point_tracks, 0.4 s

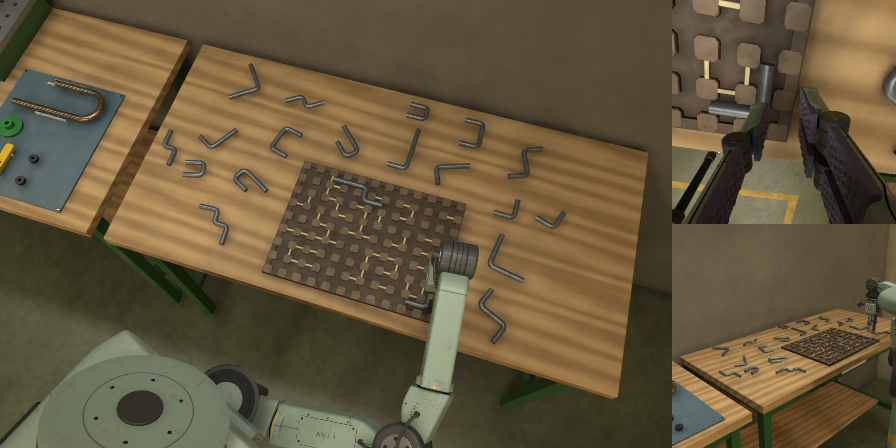R 239 162 1295, 3 39 92, 99 13 -9, 24. Base. Camera 1332, -3 -39 -92
0: (446.6, 278.0, 1.184)
1: (429.3, 292.2, 1.297)
2: (448.5, 294.9, 1.293)
base: (0.000, 0.000, 0.000)

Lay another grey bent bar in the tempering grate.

0: (465.0, 282.1, 1.179)
1: (445.2, 298.7, 1.289)
2: (465.9, 296.0, 1.290)
